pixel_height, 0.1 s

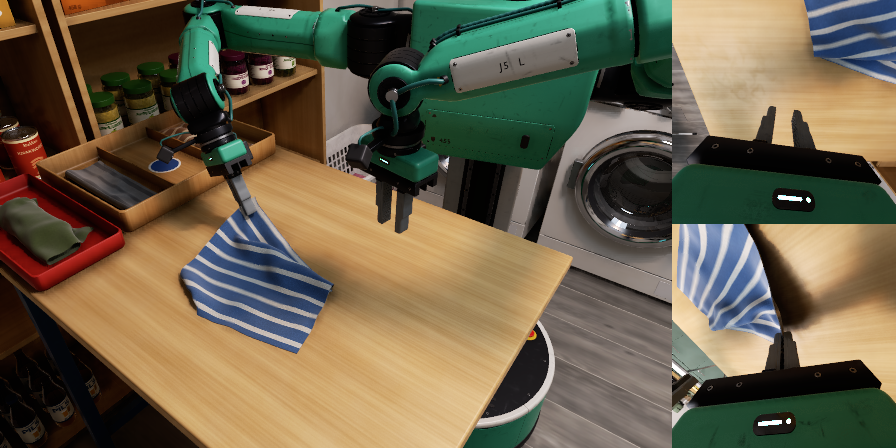R -166 503 759, 36 88 -31, -51 46 73, 2. L 82 426 610, 1 100 0, -67 1 74, 24. Base. Camera 551, 0 58 81, 100 1 0

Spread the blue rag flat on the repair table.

R247207048500500500498 L367224104500503501495 B500500500
